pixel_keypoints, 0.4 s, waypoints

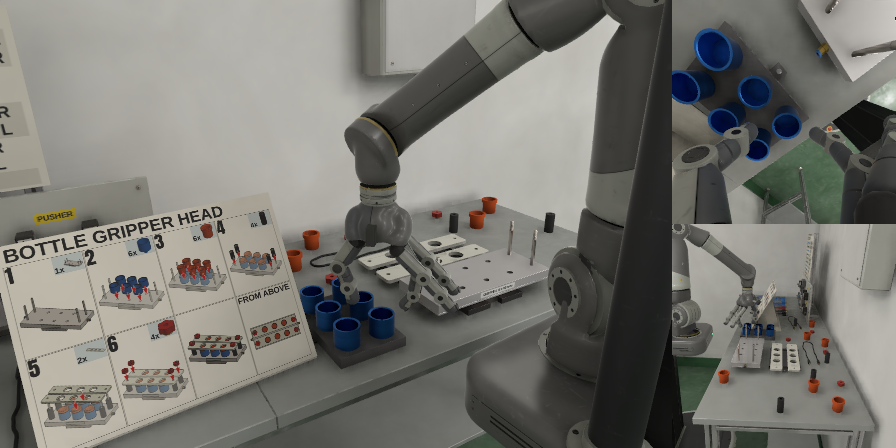R 75 126 873, 4 94 35, 96 6 -27, 70, tips 0 -48 176, 30 125 157, 0 45 178, -30 125 157. Base. Camera 524, -4 -93 -36

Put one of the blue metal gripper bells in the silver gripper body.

R546544512520631512573640511t500500500i500500500m500500500r500500500 B500500500
